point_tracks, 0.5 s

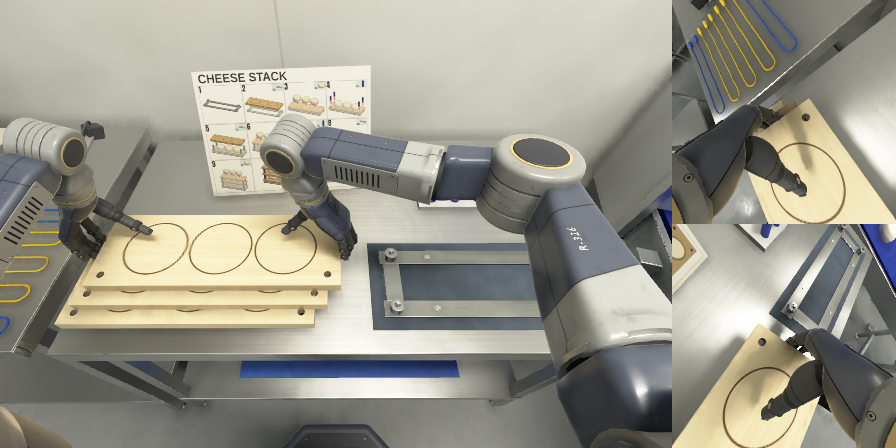R -41 26 645, -40 57 72, 92 25 31, 96, tips 15 -12 123, 21 109 123, 4 110 125, -13 108 121, -28 104 102. L -421 27 643, 40 56 72, 92 -25 -31, 96, tips 15 12 123, 21 -110 123, 4 -110 124, -13 -109 121, -28 -104 102. Base. Head 0 52. Camera 637, 0 -62 -78
0: (338.9, 198.4, 0.558)
1: (286.5, 228.9, 0.627)
2: (341.1, 242.8, 0.663)
3: (0.015, -0.012, 0.123)
4: (0.021, 0.109, 0.123)
5: (0.004, 0.110, 0.125)
6: (-0.013, 0.108, 0.121)
7: (-0.028, 0.104, 0.102)
10: (61.9, 199.2, 0.556)
11: (144.3, 229.3, 0.625)
12: (102.5, 243.3, 0.661)
13: (0.015, 0.012, 0.123)
14: (0.021, -0.110, 0.123)
15: (0.004, -0.110, 0.124)
16: (-0.013, -0.109, 0.121)
17: (-0.028, -0.104, 0.102)
base: (0.000, 0.000, 0.000)
head: (-0.001, 0.900)

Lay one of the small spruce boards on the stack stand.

0: (332.7, 193.8, 0.549)
1: (279.7, 225.0, 0.617)
2: (334.9, 239.5, 0.653)
4: (0.022, 0.102, 0.126)
5: (0.004, 0.102, 0.126)
6: (-0.012, 0.105, 0.122)
7: (-0.028, 0.105, 0.101)
10: (63.9, 194.5, 0.548)
11: (147.0, 225.6, 0.616)
12: (105.6, 239.9, 0.653)
14: (0.021, -0.102, 0.125)
15: (0.004, -0.102, 0.126)
16: (-0.013, -0.105, 0.122)
17: (-0.028, -0.105, 0.101)
head: (0.002, 0.900)
